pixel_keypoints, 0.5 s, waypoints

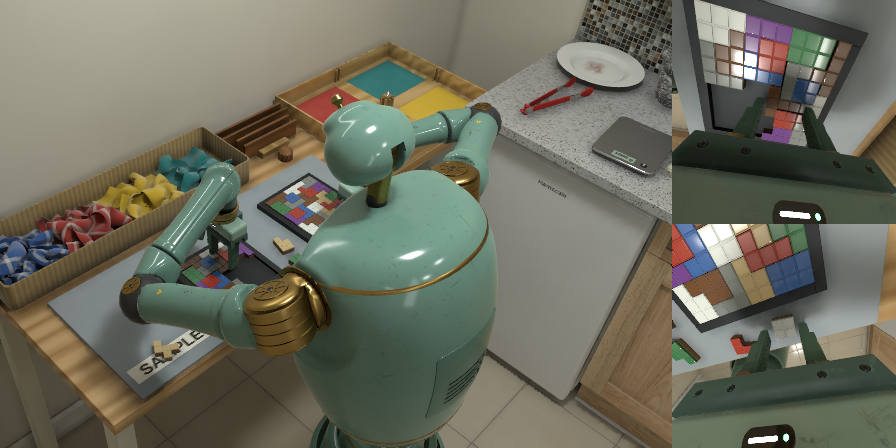R 51 -14 1776, -9 75 66, 73 -40 55, 40. L -252 71 1643, -8 74 66, -73 -50 47, 54. Base. Camera 1215, 9 -74 -67

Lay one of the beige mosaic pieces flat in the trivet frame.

R526432500 L386481496376529497398555497 B500500500
